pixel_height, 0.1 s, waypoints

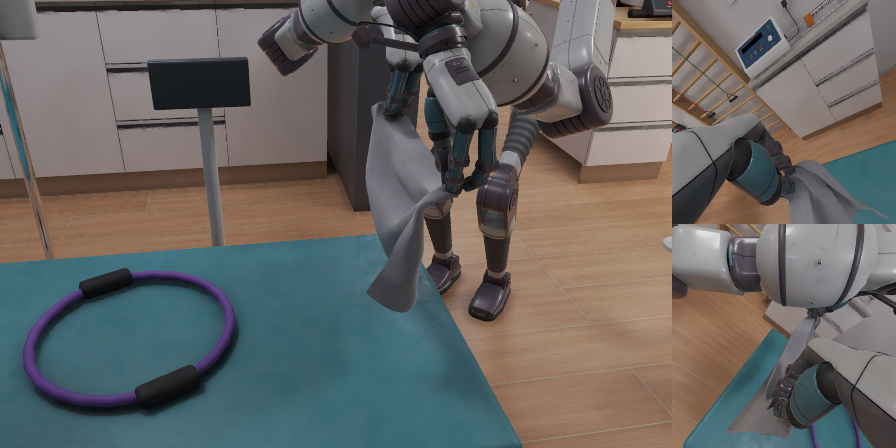R 114 334 1043, -12 98 15, 16 17 -97, 0, tips 22 43 154, 33 61 155, 6 60 154. L 171 333 717, 9 100 2, -42 2 91, 0, tips 23 -41 154, 32 -61 155, 6 -62 155. Camera 688, 1 49 87, 100 -1 0

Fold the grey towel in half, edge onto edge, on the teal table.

R378106354496504510500t501524491i496485494m501493496 L436181354495505511499t500474491i497515494m501508496
